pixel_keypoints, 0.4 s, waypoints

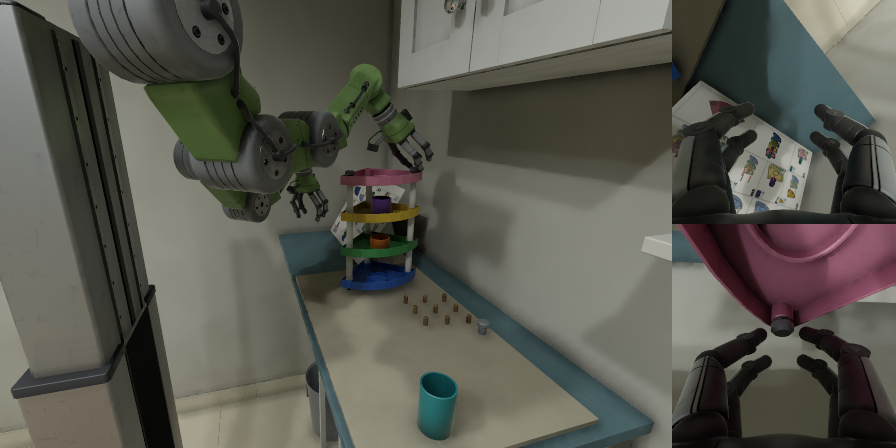R 227 -174 913, 63 64 44, -34 -28 90, 35, tips 18 -26 146, 18 25 146, -18 23 146, -18 -23 146. L -89 -35 1171, 12 88 45, -84 -16 53, 66, tips 18 41 147, 18 -41 147, -18 -41 147, -18 41 147. Base. Camera 478, 0 -96 -29

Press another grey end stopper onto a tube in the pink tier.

R558348496586399500576397492t500501500i500500500m500501500r500498501 Lt500500500i500500500m500500500r500500500 B500500500
